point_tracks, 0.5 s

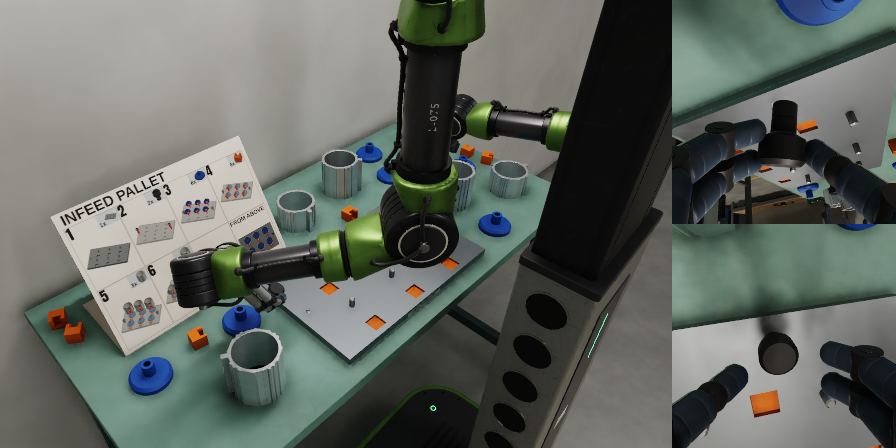R 232 -57 1301, 11 85 51, 67 32 -67, 48, tips 0 -33 146, 12 32 146, -12 32 147. L -122 126 1044, 50 42 76, -31 -73 61, 24, tips 0 21 145, 12 -20 146, -12 -21 146. Base. Camera 864, 0 -78 -62
0: (430.9, 153.3, 1.239)
1: (421.1, 195.2, 1.324)
2: (443.4, 203.3, 1.279)
3: (0.000, -0.033, 0.146)
4: (0.012, 0.032, 0.146)
5: (-0.012, 0.032, 0.147)
10: (231.4, 266.1, 0.953)
11: (268.8, 279.5, 1.058)
12: (274.2, 298.1, 1.031)
13: (0.000, 0.021, 0.145)
14: (0.012, -0.020, 0.146)
15: (-0.012, -0.021, 0.146)
base: (0.000, 0.000, 0.000)

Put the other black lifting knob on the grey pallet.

0: (430.8, 153.3, 1.239)
1: (421.1, 195.2, 1.324)
2: (443.3, 203.3, 1.279)
3: (0.000, -0.033, 0.145)
10: (254.1, 277.0, 1.008)
11: (299.2, 285.9, 1.096)
12: (304.8, 295.6, 1.075)
13: (0.000, 0.007, 0.140)
14: (0.012, -0.010, 0.143)
15: (-0.012, -0.009, 0.142)
